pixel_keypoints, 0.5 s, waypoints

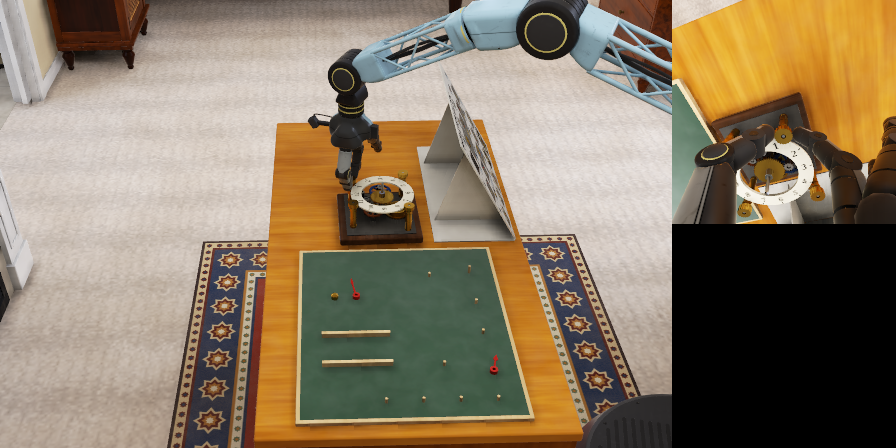R 36 -115 1964, 1 79 61, 33 -58 75, 23, tips 0 -25 176, 30 124 157, 0 22 178, -30 124 157. Camera 1205, -1 -79 -61

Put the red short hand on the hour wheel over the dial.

R514364500512432504516423496t500523491i500493506m500468485r500491507
